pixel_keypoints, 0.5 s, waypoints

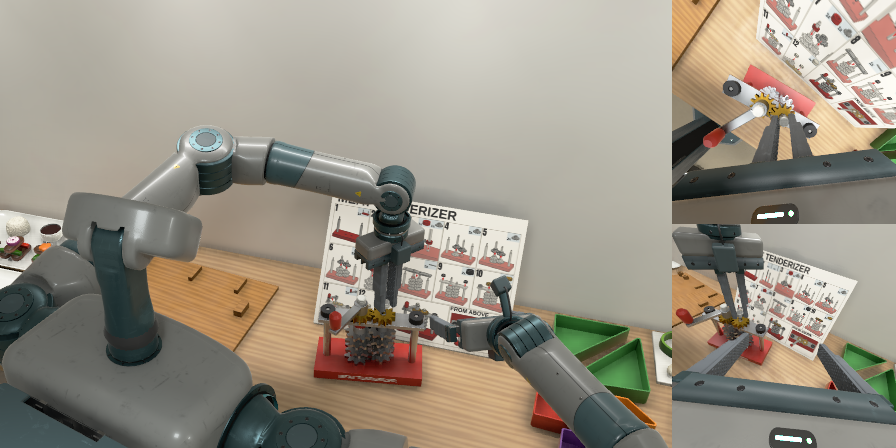R 247 174 1422, -15 -2 99, 99 -7 15, 128. L 97 153 1535, -2 82 57, 84 -29 46, 18. Base. Camera 1169, 2 -82 -57

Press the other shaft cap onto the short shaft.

R656656500594646500672635500 L551543500551613497543619502 B500500500
